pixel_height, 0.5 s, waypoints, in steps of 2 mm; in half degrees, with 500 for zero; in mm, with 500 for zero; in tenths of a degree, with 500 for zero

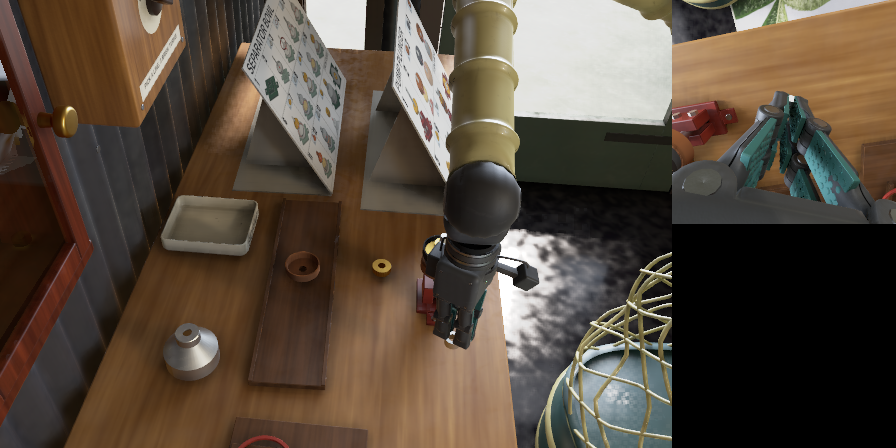R 171 710 562, 1 100 0, -54 0 -84, 4. Base. Camera 1585, 1 68 74, 100 -1 0

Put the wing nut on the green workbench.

R453335429500500500496 B500500500
